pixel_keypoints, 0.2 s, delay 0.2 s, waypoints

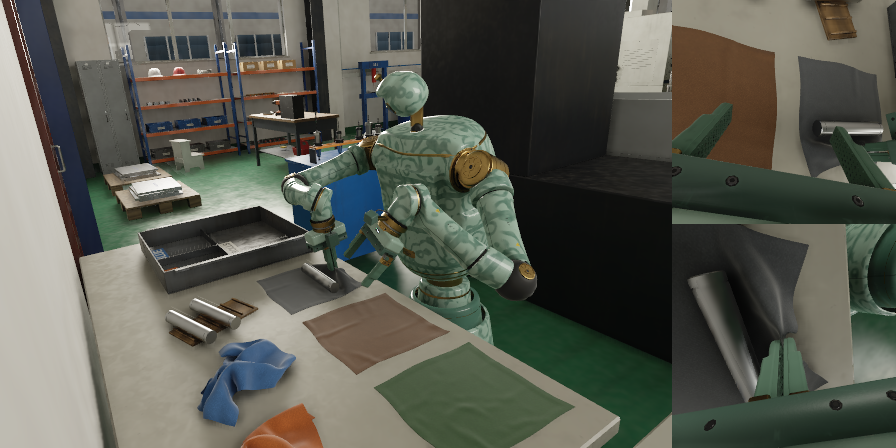R -10 120 1289, 19 90 39, 83 -36 43, 2. L 53 106 1082, -59 76 27, -34 -53 77, 105. Base. Camera 570, -7 -94 -32

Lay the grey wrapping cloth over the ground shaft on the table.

R495511514496568509501567507 L550507499511542499531588499 B500500500
